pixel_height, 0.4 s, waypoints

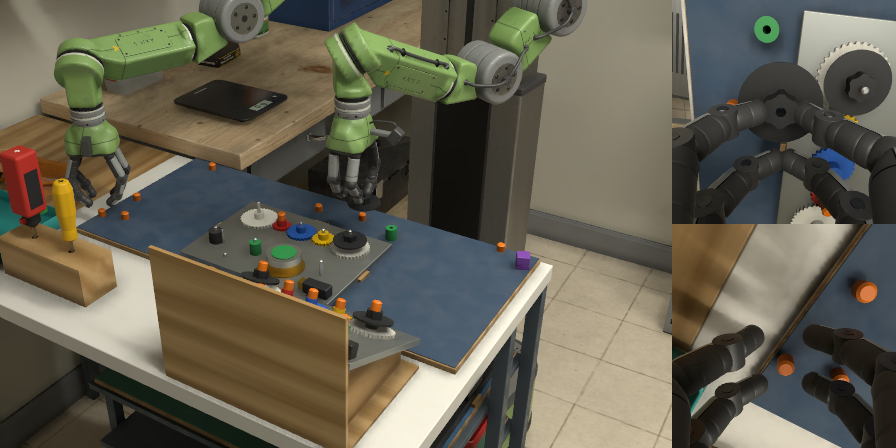R -442 747 1397, 0 100 0, 100 0 5, 24, tips 18 -20 147, 18 20 146, -18 20 146, -18 -20 146. L 25 698 1308, 1 100 0, -46 0 -89, 15, tips 18 13 146, 18 -18 146, -18 -6 146, -18 4 146. Base. Camera 793, 0 50 86, 100 1 0

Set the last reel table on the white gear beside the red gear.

R101199037500500500501t500499500i500500500m500500500r500500500 L308188094500500501485t500487495i500518493m500518491r500482490 B500500500
